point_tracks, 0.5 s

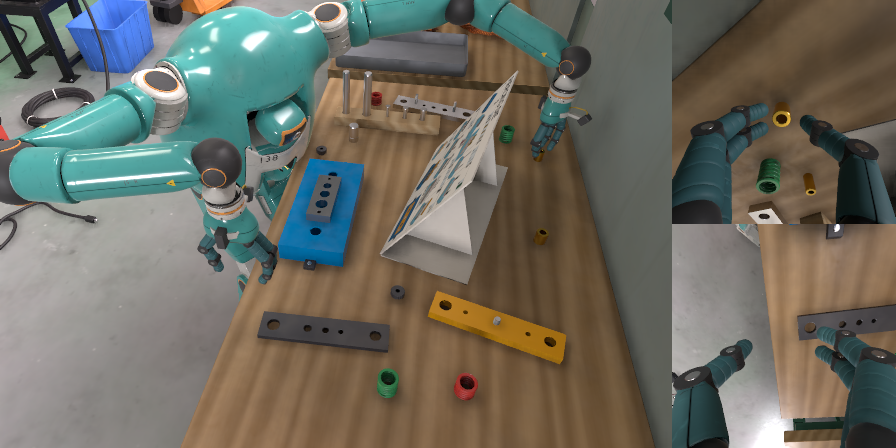R -168 79 841, 1 70 71, 98 13 -15, 69, tips 0 -44 146, 12 43 146, -12 42 146. L 535 -199 1233, 1 70 72, -73 50 -47, 34, tips 0 26 145, 12 -25 147, -12 -25 147. Base. Camera 784, -1 -70 -71
0: (228.9, 219.3, 0.756)
1: (216.7, 263.6, 0.847)
2: (264.4, 271.1, 0.834)
3: (0.000, -0.044, 0.146)
4: (0.012, 0.043, 0.146)
5: (-0.012, 0.042, 0.146)
10: (555.8, 106.1, 1.147)
11: (535.4, 150.9, 1.220)
12: (546.2, 142.3, 1.245)
13: (0.000, 0.026, 0.145)
14: (0.012, -0.025, 0.147)
15: (-0.012, -0.025, 0.147)
base: (0.000, 0.000, 0.000)

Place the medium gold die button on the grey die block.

0: (228.9, 219.3, 0.756)
1: (216.6, 263.6, 0.847)
2: (264.5, 271.2, 0.834)
10: (554.3, 109.8, 1.154)
11: (535.9, 152.8, 1.231)
12: (543.4, 146.7, 1.249)
13: (0.000, 0.019, 0.145)
14: (0.012, -0.014, 0.147)
15: (-0.012, -0.014, 0.147)
